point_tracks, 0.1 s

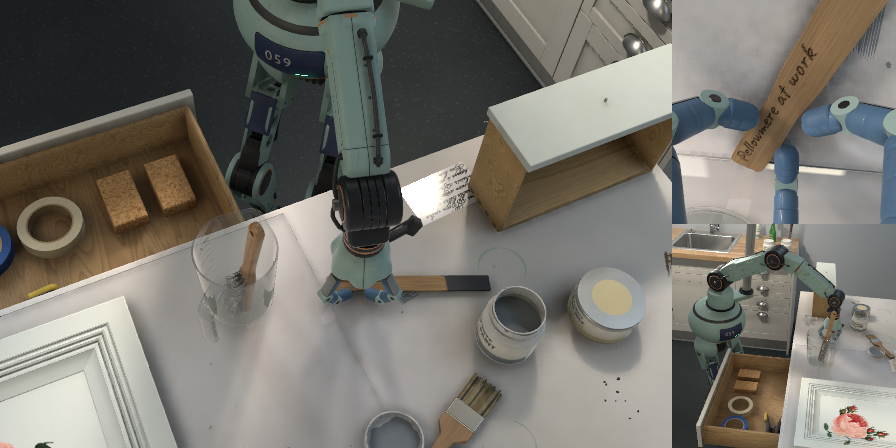R 32 101 1286, -5 52 85, 4 85 -52, 30, tips 0 -27 133, 18 12 132, -16 12 132. Camera 1290, 5 -53 -85
0: (361.2, 250.0, 1.183)
1: (354.7, 274.1, 1.298)
2: (356.4, 303.0, 1.273)
3: (0.000, -0.027, 0.133)
4: (0.018, 0.012, 0.132)
5: (-0.016, 0.012, 0.132)

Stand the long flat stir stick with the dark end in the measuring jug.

0: (363.3, 244.7, 1.172)
1: (355.0, 274.1, 1.283)
2: (356.5, 294.3, 1.265)
3: (0.000, -0.023, 0.132)
4: (0.017, 0.009, 0.131)
5: (-0.016, 0.008, 0.131)
